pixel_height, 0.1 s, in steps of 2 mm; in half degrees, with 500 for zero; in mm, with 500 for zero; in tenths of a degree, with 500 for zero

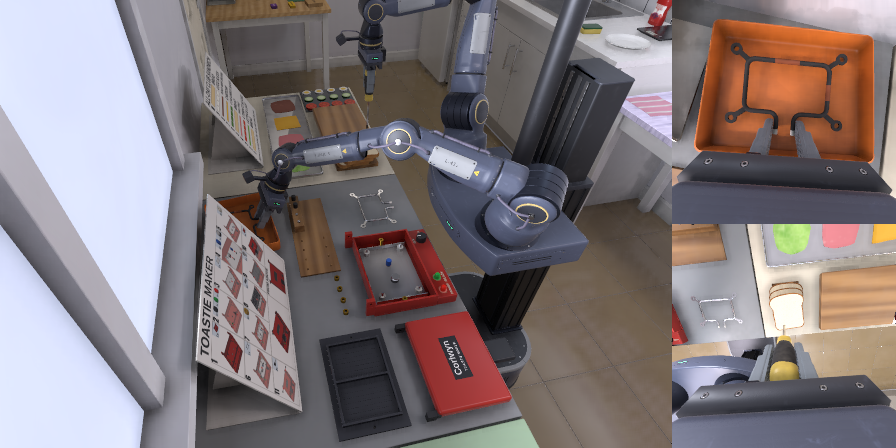R 96 581 1238, 0 100 0, -20 0 98, 29. L -232 841 909, -43 89 -15, -33 0 94, 31. Base. Camera 1691, -1 69 73, 100 1 0

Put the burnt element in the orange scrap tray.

R367085555500500500471 L259220424500500500469 B500500500
